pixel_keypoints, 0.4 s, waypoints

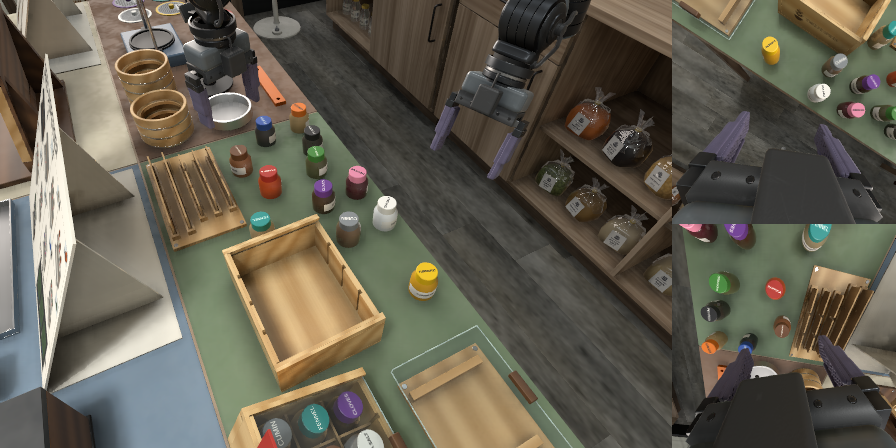R -187 -209 748, -1 64 77, -65 58 -49, 94. L 212 -110 689, -29 82 49, -76 -51 41, 94. Base. Camera 1415, 1 -64 -77

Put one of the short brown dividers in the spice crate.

R379224499417302499367345499 L663289499598375499660421499 B574513371
